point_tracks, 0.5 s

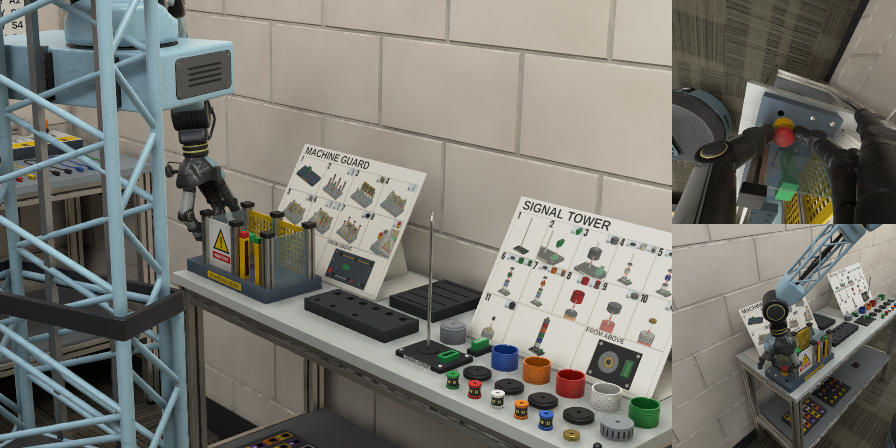R -308 12 2515, 9 97 24, 56 -25 79, 20, tips 0 -23 175, 30 99 175, 0 21 177, -30 103 174. Camera 802, 0 -96 -28
0: (198.2, 178.1, 2.487)
1: (198.7, 230.1, 2.499)
2: (210.1, 225.8, 2.531)
3: (0.000, -0.023, 0.175)
4: (0.030, 0.099, 0.175)
5: (0.000, 0.021, 0.177)
6: (-0.030, 0.103, 0.174)

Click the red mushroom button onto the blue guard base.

0: (196.6, 192.9, 2.494)
1: (199.2, 243.8, 2.512)
2: (206.4, 241.0, 2.532)
3: (0.000, -0.001, 0.166)
5: (0.000, -0.014, 0.160)
6: (-0.030, 0.109, 0.170)
